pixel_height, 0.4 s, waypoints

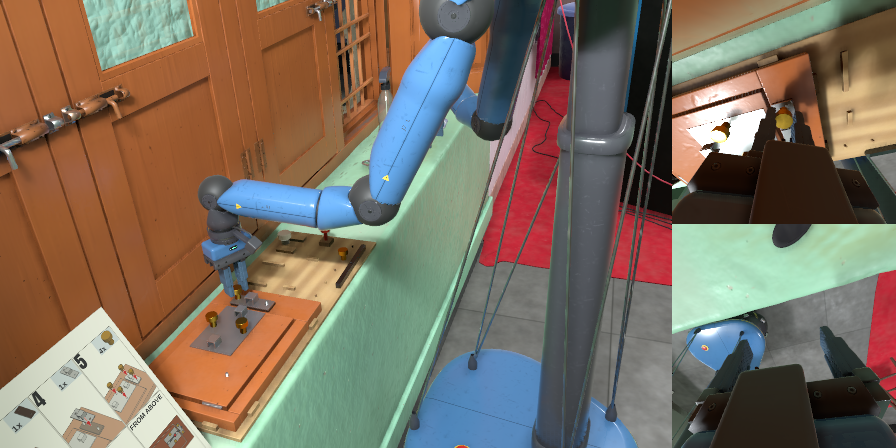R 234 658 1740, 0 100 0, 47 0 88, 94. L -283 716 1096, 0 100 0, 77 0 63, 24. Base. Camera 791, -4 47 88, 100 9 0

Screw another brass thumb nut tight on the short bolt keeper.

R432137133 L235286074500610500476 B500500500
